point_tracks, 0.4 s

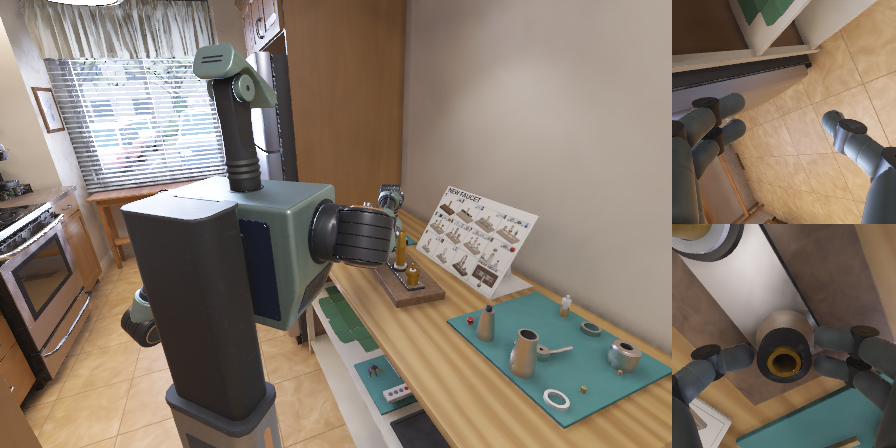R 211 107 1267, 5 93 37, -96 -6 28, 42, tips 0 -30 130, 12 29 130, -12 29 130. L -281 249 1308, 21 41 89, -19 91 -37, 60, tips 0 39 145, 12 -38 147, -12 -38 146. Base. Camera 1498, -5 -93 -37
0: (389.2, 221.9, 1.223)
1: (396.8, 251.0, 1.258)
2: (381.0, 249.7, 1.275)
3: (0.000, -0.030, 0.130)
4: (0.012, 0.029, 0.130)
5: (-0.012, 0.029, 0.130)
10: (252.9, 276.7, 1.202)
11: (263.0, 294.2, 1.293)
12: (268.3, 274.8, 1.323)
13: (0.000, 0.039, 0.145)
14: (0.012, -0.038, 0.147)
15: (-0.012, -0.038, 0.146)
base: (0.000, 0.000, 0.000)

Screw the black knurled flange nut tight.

0: (389.2, 221.9, 1.223)
1: (395.3, 250.8, 1.260)
2: (382.5, 249.8, 1.274)
3: (0.000, -0.026, 0.130)
4: (0.012, 0.021, 0.130)
5: (-0.012, 0.021, 0.130)
